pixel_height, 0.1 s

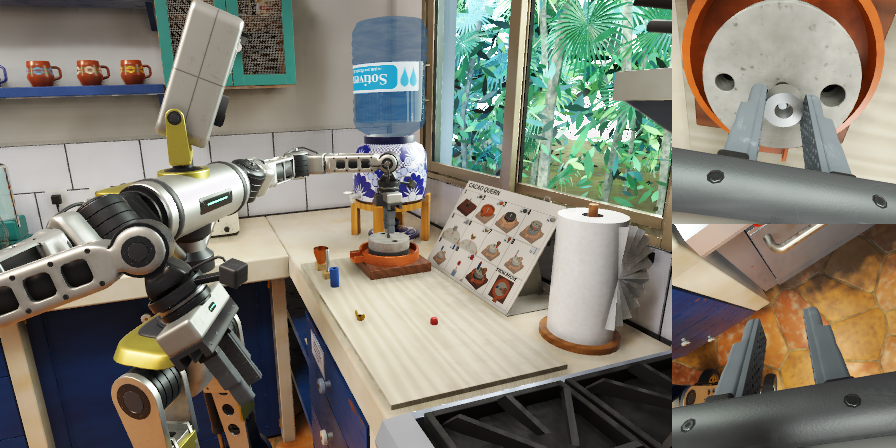R -123 335 484, 50 87 -3, -5 0 -100, 31. L 154 392 1355, 0 100 0, 22 0 -98, 27. Base. Camera 531, -1 27 96, 100 4 0

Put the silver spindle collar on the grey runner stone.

R246382196 L388229134500500500483 B500500500
